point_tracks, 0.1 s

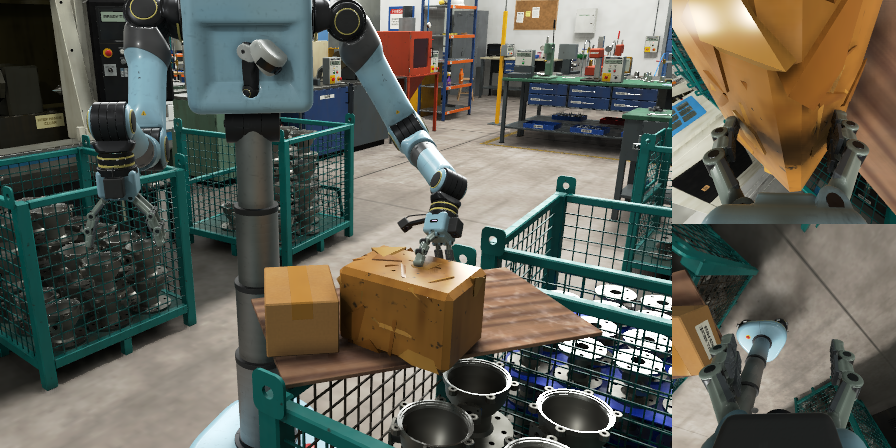R -393 39 1137, 0 95 31, -99 4 -12, 104. L 202 116 1298, -24 89 -39, 54 46 70, 104. Camera 1489, 0 -95 -31
0: (117.8, 181.5, 1.100)
1: (159.0, 242.3, 1.145)
2: (90.5, 245.3, 1.130)
10: (439.4, 227.5, 1.345)
11: (441.9, 288.6, 1.341)
12: (416.8, 265.7, 1.254)

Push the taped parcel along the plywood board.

0: (120.2, 183.2, 1.096)
1: (152.6, 243.9, 1.139)
2: (105.7, 247.3, 1.129)
10: (439.9, 226.7, 1.345)
11: (442.8, 287.7, 1.343)
12: (417.0, 265.6, 1.256)
